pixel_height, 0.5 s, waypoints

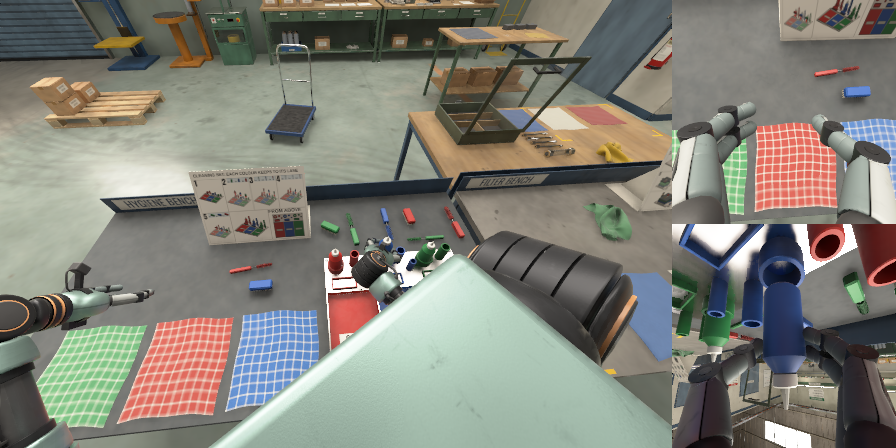R 169 662 412, 36 65 67, -88 0 48, 41, tips 0 -30 146, 12 28 146, -12 29 147. L -508 544 207, 0 85 53, 100 0 0, 61, tips 0 40 145, 12 -38 146, -12 -39 146. Base. Head -35 52. Camera 793, 0 79 62, 100 0 0

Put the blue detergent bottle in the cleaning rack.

R383249120500500500485t500514497i500491498m500489497 L130292249500500500501t500500500i500500500m500500500 B500500500
